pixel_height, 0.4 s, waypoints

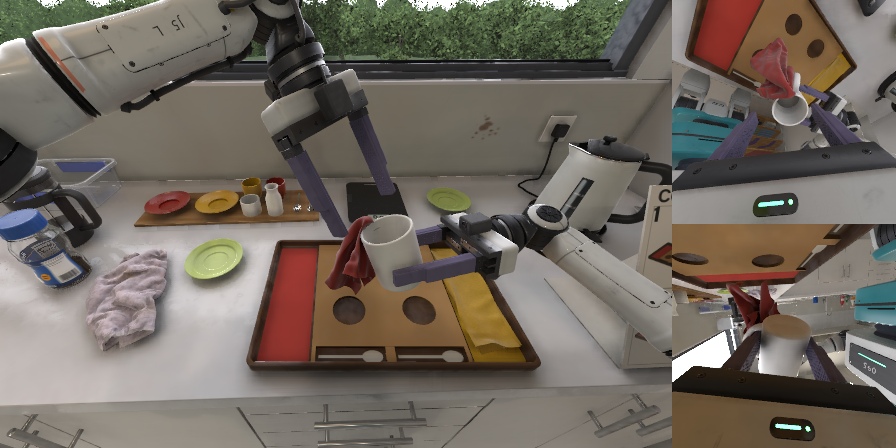R 87 308 287, -97 10 -20, 17 -24 -96, 76. L 39 217 309, 44 86 -25, 67 -13 73, 100. Base. Head -3 39. Camera 465, 0 63 78, 100 0 0

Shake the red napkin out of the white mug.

R390261157500500500490 L375209244514525501500 B500500500
